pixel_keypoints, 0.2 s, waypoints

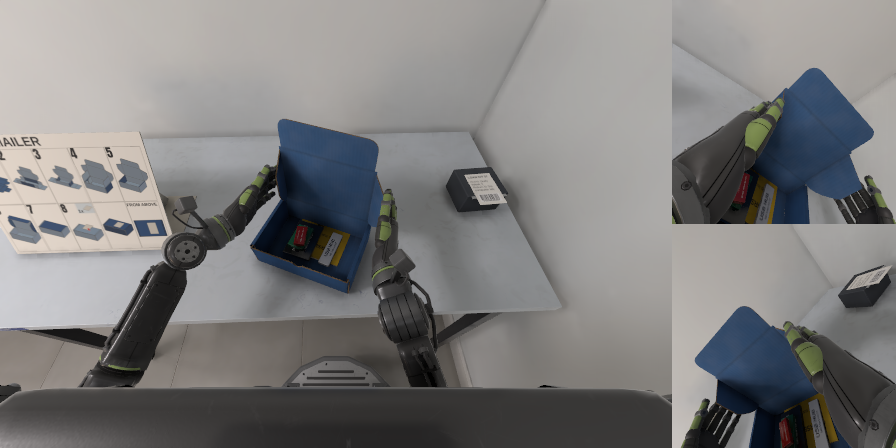R 34 -17 536, -72 -46 52, 69 -57 45, 29, tips 55 104 74, 27 142 99, 4 153 102, -18 144 98, -40 123 85. L -102 -51 566, 97 -4 23, 17 79 -59, 29, tips 55 -104 74, 27 -142 98, 4 -153 102, -18 -144 98, -40 -123 85. Base. Head 0 55. Camera 1419, 0 -57 -82

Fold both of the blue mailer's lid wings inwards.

R563526506507491508523473507t501500500i500500499m500500500l500500500 L400471489459477498457456491t501500501i500503504m500501501r500500500l500501501 B500500500
